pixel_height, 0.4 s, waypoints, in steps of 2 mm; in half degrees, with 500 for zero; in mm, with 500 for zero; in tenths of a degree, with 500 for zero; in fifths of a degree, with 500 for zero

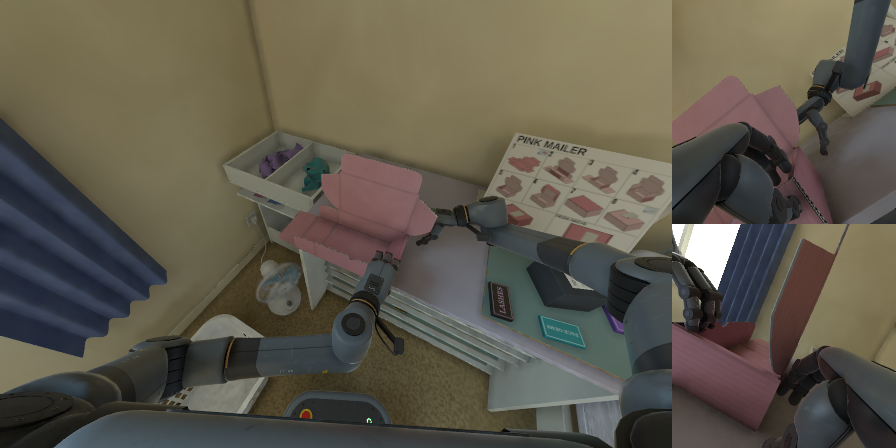R 243 556 449, -47 88 -9, -83 -41 38, 46, tips 16 16 123, 26 78 125, 6 78 125, -15 78 121. L 138 534 301, 30 77 56, -33 63 -70, 25, tips 19 -33 124, 26 -76 125, 6 -72 124, -15 -73 121. Base. Head 3 48. Camera 1363, 0 74 67, 100 0 0

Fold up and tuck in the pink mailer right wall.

R411236402500500500501t500500500i500501499m500500499r500500500 L384276403496499505486t500500499i498523495m500500500r500500500 B500500500 E501500
